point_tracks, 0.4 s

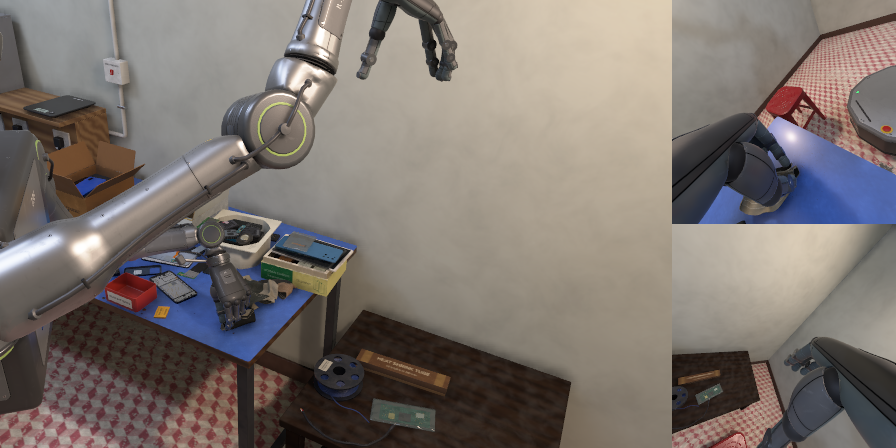R 110 -261 979, -7 88 48, 94 -10 32, 114, tips 18 -13 147, 25 124 148, 5 125 149, -15 125 145, -33 123 122. L -306 271 1605, -9 86 51, -62 -45 65, 4, tips 18 -40 148, 19 -72 149, 8 -51 85, -12 -48 75, -25 -47 69. Camera 1054, 7 -87 -48
0: (409.5, -6.6, 0.922)
1: (363.4, 69.6, 0.958)
2: (435.6, 68.4, 1.000)
3: (0.018, -0.013, 0.147)
4: (0.025, 0.124, 0.148)
5: (0.005, 0.125, 0.149)
6: (-0.015, 0.125, 0.145)
7: (-0.033, 0.123, 0.122)
10: (224.3, 286.2, 1.544)
11: (222.5, 318.4, 1.613)
12: (226.7, 323.2, 1.598)
13: (0.018, -0.040, 0.148)
14: (0.019, -0.072, 0.149)
15: (0.008, -0.051, 0.085)
16: (-0.012, -0.048, 0.075)
17: (-0.025, -0.047, 0.069)

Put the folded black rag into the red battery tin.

0: (409.2, -6.6, 0.921)
1: (363.2, 69.7, 0.957)
2: (435.4, 68.5, 0.999)
10: (224.0, 280.4, 1.534)
11: (221.4, 312.2, 1.606)
12: (227.2, 318.7, 1.585)
13: (0.018, -0.034, 0.148)
14: (0.018, -0.077, 0.149)
15: (0.008, -0.052, 0.089)
16: (-0.012, -0.048, 0.079)
17: (-0.025, -0.046, 0.071)
